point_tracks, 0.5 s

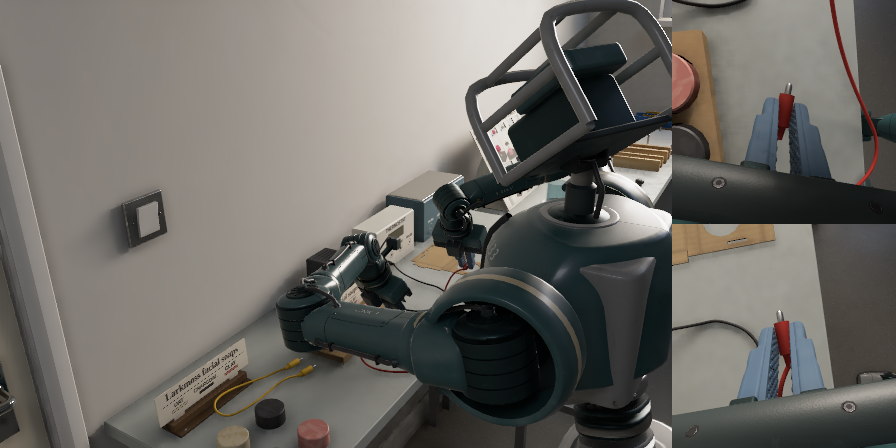R 299 88 1482, 30 64 71, 86 15 -49, 11. L 133 189 1360, 42 67 62, 64 26 -72, 11. Base. Camera 1604, -4 -93 -37
0: (457.1, 228.2, 1.397)
1: (459.3, 260.0, 1.490)
2: (472.3, 262.5, 1.474)
10: (376.5, 277.7, 1.286)
11: (403.5, 315.5, 1.349)
12: (393.1, 310.2, 1.371)
base: (0.000, 0.000, 0.000)

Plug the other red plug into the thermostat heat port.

0: (458.0, 216.3, 1.375)
1: (456.6, 249.4, 1.469)
2: (465.6, 250.2, 1.462)
10: (377.6, 262.4, 1.251)
11: (398.4, 298.4, 1.329)
12: (389.8, 296.0, 1.340)
